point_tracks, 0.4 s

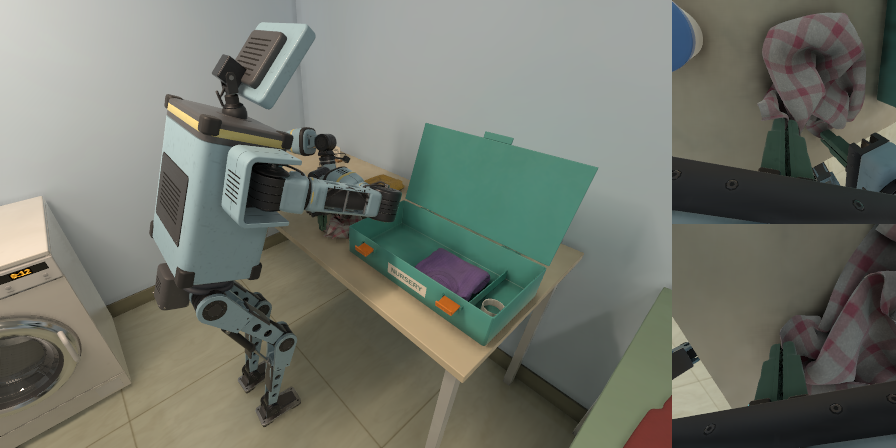R -53 11 1297, 2 84 55, 83 -31 46, 2. L -20 -128 1380, 11 97 20, 15 18 -97, 2. Base. Camera 1547, -2 -84 -55
0: (320.4, 199.0, 1.232)
1: (319.3, 226.7, 1.292)
2: (324.0, 224.9, 1.302)
10: (327.1, 163.4, 1.356)
11: (330.6, 192.6, 1.369)
12: (329.9, 192.1, 1.391)
base: (0.000, 0.000, 0.000)

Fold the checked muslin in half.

0: (323.2, 191.5, 1.200)
1: (322.0, 220.1, 1.261)
2: (326.5, 218.5, 1.271)
10: (326.9, 159.8, 1.341)
11: (327.2, 189.5, 1.366)
12: (327.8, 188.6, 1.385)
